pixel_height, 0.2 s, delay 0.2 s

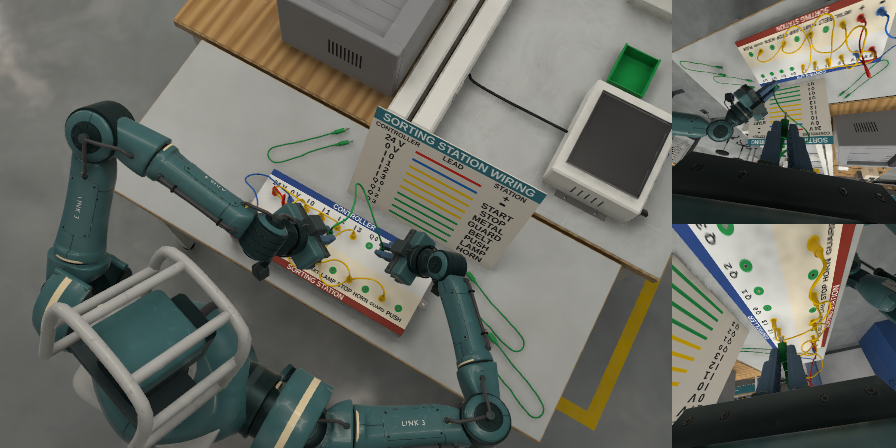R 116 1328 332, -54 77 35, -55 0 -84, 10. L -11 1097 303, 46 85 25, -49 0 87, 10. Base. Camera 1511, 1 96 28, 100 -1 0

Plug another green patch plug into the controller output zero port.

R379242153500489500490 L316242352500495500490
